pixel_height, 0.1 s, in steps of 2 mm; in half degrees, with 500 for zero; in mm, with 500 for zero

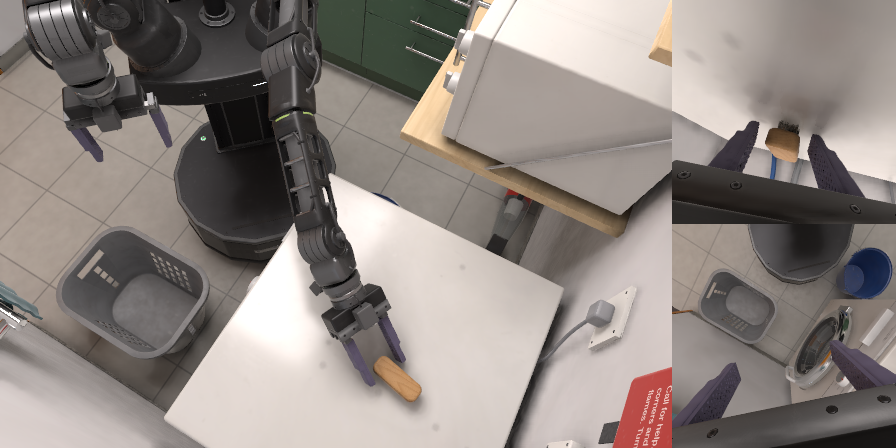R -353 743 519, 0 100 0, 96 0 27, 110. L 98 937 171, 43 58 -69, 80 10 59, 62. Camera 1810, 1 90 44, 100 -1 0

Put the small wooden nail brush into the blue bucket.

R132145533500500500500 L383365437500500500462
